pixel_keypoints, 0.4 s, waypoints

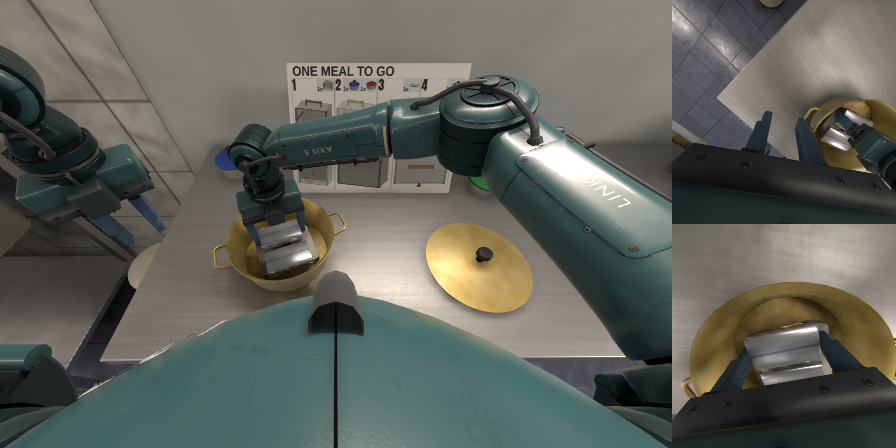R -124 17 533, 0 62 79, 93 -29 23, 88. L -301 8 375, 0 62 79, 81 -46 36, 34. Base. Head 0 52. Camera 473, 0 -62 -79

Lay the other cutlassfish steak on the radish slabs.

R432454507421521507466502504 L241414500324494500287519500 B500500500
